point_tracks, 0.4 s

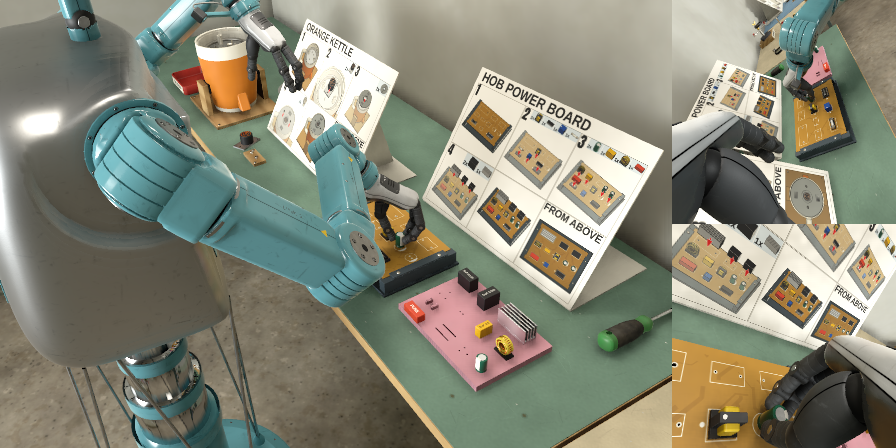R 120 20 1214, 10 81 58, 99 -1 -16, 8, tips 15 34 124, 24 57 125, 6 58 125. L -131 -296 1332, 8 80 60, -80 -30 51, 96, tips 15 12 123, 21 -106 124, 4 -106 125. Base. Camera 808, -8 -80 -60
0: (396.0, 179.6, 1.145)
1: (391.1, 233.8, 1.217)
2: (406.2, 233.8, 1.212)
3: (0.015, 0.034, 0.124)
4: (0.024, 0.057, 0.125)
5: (0.006, 0.058, 0.125)
10: (262.9, 22.5, 1.261)
11: (250.8, 74.4, 1.362)
12: (293.0, 85.0, 1.303)
13: (0.015, 0.012, 0.123)
14: (0.021, -0.106, 0.124)
15: (0.004, -0.106, 0.125)
base: (0.000, 0.000, 0.000)

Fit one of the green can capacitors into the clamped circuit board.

0: (395.9, 184.4, 1.152)
1: (393.1, 238.1, 1.222)
2: (403.7, 238.1, 1.219)
3: (0.016, 0.051, 0.118)
4: (0.022, 0.048, 0.122)
5: (0.006, 0.050, 0.121)
10: (263.1, 22.5, 1.261)
11: (251.0, 74.5, 1.362)
12: (293.2, 85.1, 1.303)
